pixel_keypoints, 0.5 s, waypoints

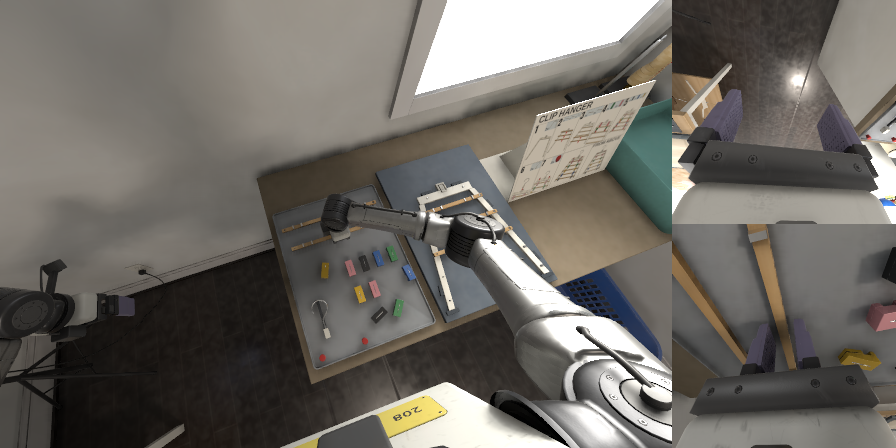R 3 30 816, 0 36 93, 33 88 -35, 26. L -518 202 554, 0 36 93, 95 -29 11, 94. Base. Head -18 69. Camera 800, 0 -36 -93

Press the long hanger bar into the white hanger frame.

R500493515499507510501521516 L211631500 B500500500
